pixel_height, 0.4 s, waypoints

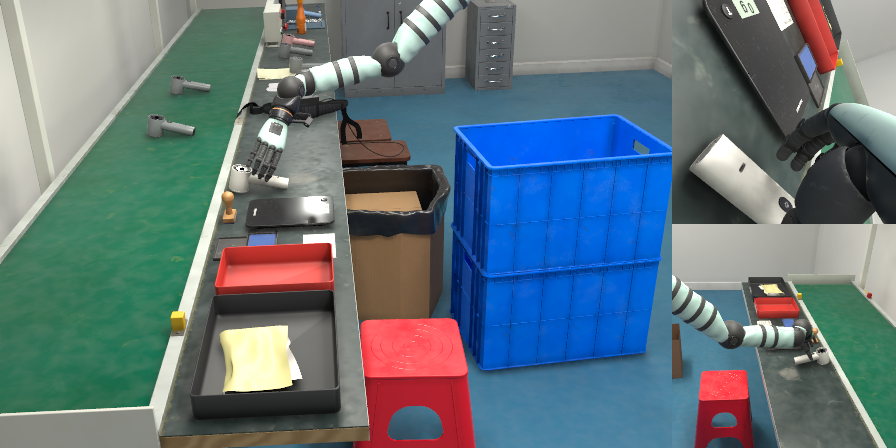R -221 734 1961, -45 89 -2, 3 0 -100, 65, tips 14 7 124, 24 87 125, 5 87 126, -14 88 122, -36 87 110. Base. Camera 792, -2 42 91, 100 4 0

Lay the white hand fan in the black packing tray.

R261177035500500500499t500500500i500500500m500500500r500500500l500500500 B500500500
